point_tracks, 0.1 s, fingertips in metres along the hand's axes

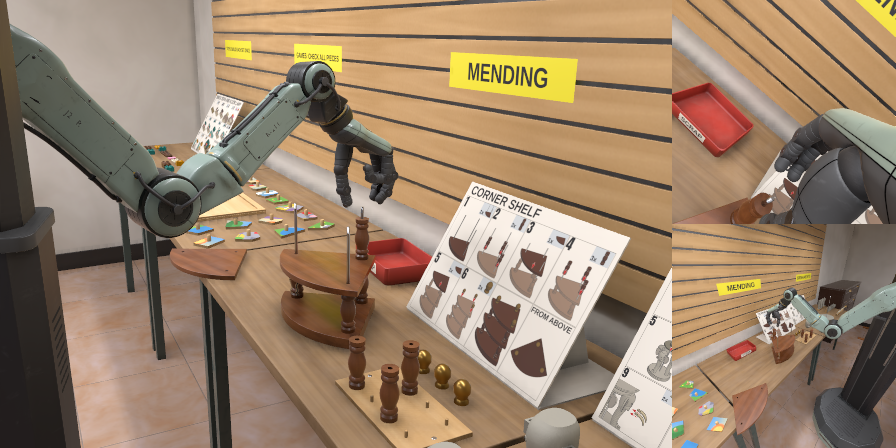R 53 -57 1311, 1 96 28, 86 -15 48, 49, tips 20 22 149, 30 90 150, 8 91 150, -14 48 80. Base. Camera 576, 0 -96 -29
0: (361.6, 134.9, 1.277)
1: (346.6, 196.9, 1.294)
2: (375.9, 192.6, 1.327)
3 thumb: (0.020, 0.022, 0.149)
4 index: (0.030, 0.090, 0.150)
5 middle: (0.008, 0.091, 0.150)
6 ring: (-0.014, 0.048, 0.080)
base: (0.000, 0.000, 0.000)

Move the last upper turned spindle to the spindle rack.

0: (361.7, 147.4, 1.283)
1: (346.7, 208.9, 1.300)
2: (375.7, 204.2, 1.333)
